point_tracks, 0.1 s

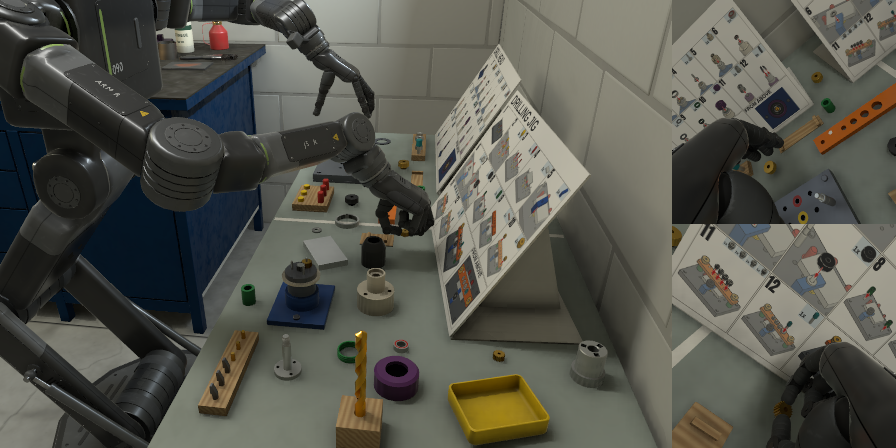R 127 26 1031, 1 89 46, 100 3 -9, 3, tips 18 34 106, 19 58 108, 6 44 64, -10 41 57, -21 40 52. L 14 -255 1282, 1 89 46, -99 -6 13, 96, tips 15 12 123, 21 -106 124, 4 -106 125, -13 -107 122, -28 -104 102. Base. Camera 1334, -1 -89 -46
0: (407.5, 176.4, 0.976)
1: (398.2, 236.9, 1.032)
2: (410.5, 237.3, 1.030)
3: (0.018, 0.034, 0.106)
4: (0.019, 0.058, 0.108)
5: (0.006, 0.044, 0.064)
6: (-0.010, 0.041, 0.057)
7: (-0.021, 0.040, 0.052)
10: (341.3, 56.9, 1.227)
11: (316.3, 110.0, 1.290)
12: (366.8, 111.7, 1.275)
13: (0.015, 0.012, 0.123)
14: (0.021, -0.106, 0.124)
15: (0.004, -0.106, 0.125)
16: (-0.013, -0.107, 0.122)
17: (-0.028, -0.104, 0.102)
base: (0.000, 0.000, 0.000)

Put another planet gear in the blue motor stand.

0: (389.9, 162.2, 0.927)
1: (382.5, 227.1, 0.981)
2: (393.9, 226.8, 0.981)
3: (0.018, 0.038, 0.104)
4: (0.020, 0.052, 0.105)
5: (0.006, 0.045, 0.063)
10: (341.1, 56.9, 1.227)
11: (316.2, 110.0, 1.290)
12: (366.7, 111.7, 1.274)
